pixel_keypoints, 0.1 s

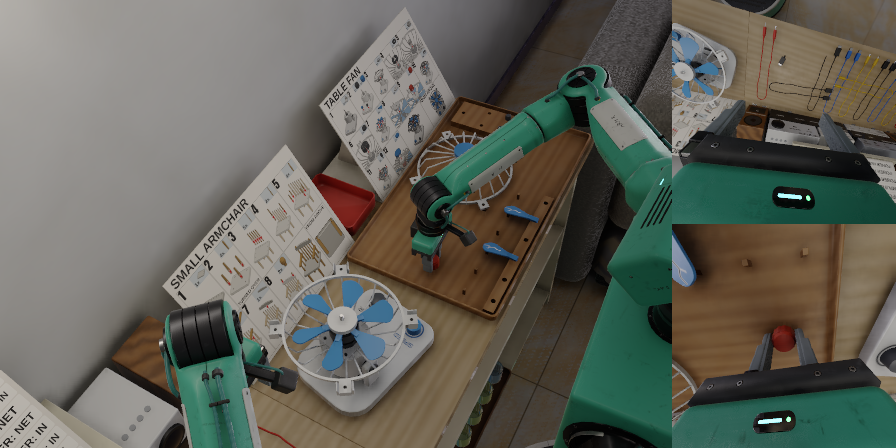R 216 81 1596, 10 64 76, -49 70 -52, 33. L -130 260 970, 11 64 76, -47 71 -52, 110. Base. Camera 1322, -10 -64 -76

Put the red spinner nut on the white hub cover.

R594493490596539485592549496 L385719500 B500500500
